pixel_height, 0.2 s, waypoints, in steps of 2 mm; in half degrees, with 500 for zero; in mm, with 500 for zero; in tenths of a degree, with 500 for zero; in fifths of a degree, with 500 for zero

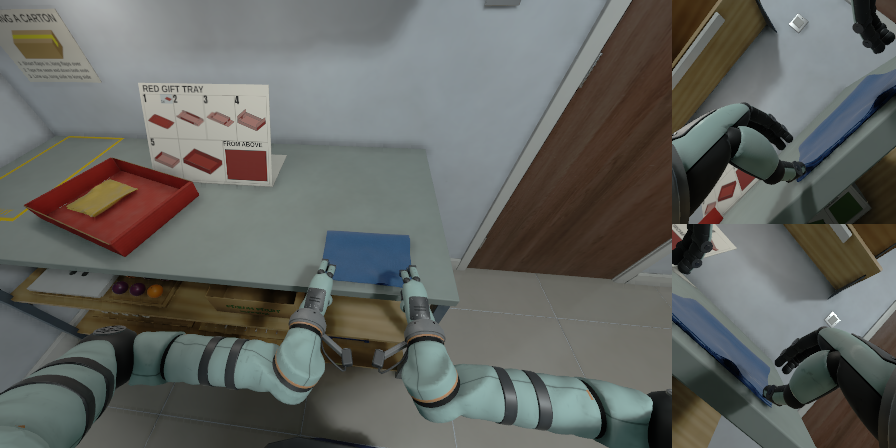R 133 492 280, 5 69 72, 5 -72 69, 26, tips 12 20 104, 18 59 106, 4 59 105. L -27 492 296, 13 69 71, -13 72 -68, 27, tips 13 -19 105, 18 -59 105, 4 -59 105. Base. Head 8 36. Camera 1311, -2 73 68, 100 3 0

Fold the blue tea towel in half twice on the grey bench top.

R404291412494500500499t500499500i500500500m500500500 L327284412494500501500t500501500i500500500m499500500 B500500500
